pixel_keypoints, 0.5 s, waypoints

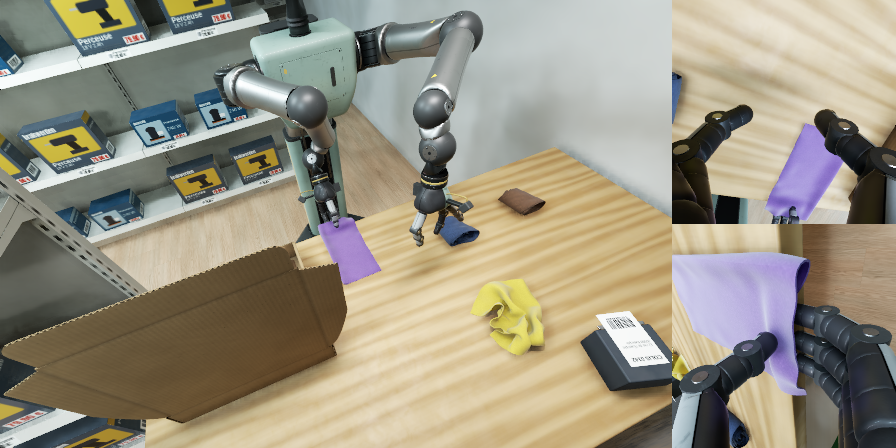R -4 -5 1063, 32 93 15, -19 -10 98, 10, tips 0 -14 144, 23 13 146, 0 13 146, -23 13 146. L 240 27 774, 10 82 56, -78 41 -47, 49, tips 0 34 145, 23 -103 129, 0 -33 147, -23 -103 129. Base. Camera 805, -12 -66 -74

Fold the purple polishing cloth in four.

R487449499499497505497496495t500507500i500493500m500493500r500493500 L595454500581524497600505502t500500500i500500500m500500500r500501500 B500500500
